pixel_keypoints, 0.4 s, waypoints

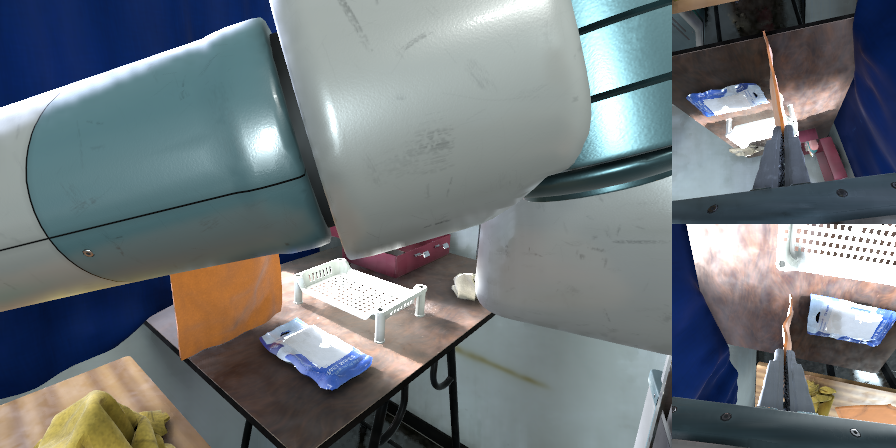R -125 -12 854, -33 94 4, 71 27 -65, 3. L -283 26 699, 46 51 72, -71 -28 65, 3. Base. Camera 461, 1 -96 -27

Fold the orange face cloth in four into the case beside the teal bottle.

R449428537429503535433507540 L274486551328536542332541548 B500500500
